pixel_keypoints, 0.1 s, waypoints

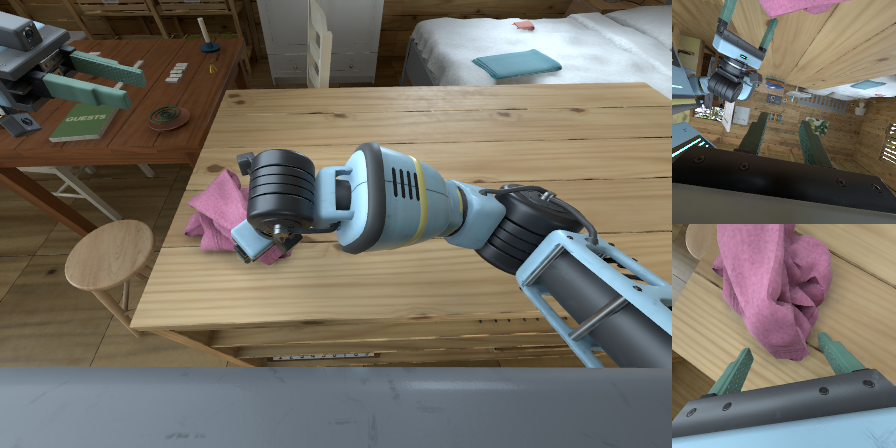R -121 27 459, -31 28 91, 68 -60 42, 91. L -270 -176 325, 95 12 30, -7 -82 57, 44. Base. Head 0 55. Camera 1270, 0 -57 -82

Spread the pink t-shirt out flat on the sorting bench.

R444510567413562554459507549 L167250503300277502280315501 B500499500 E500498
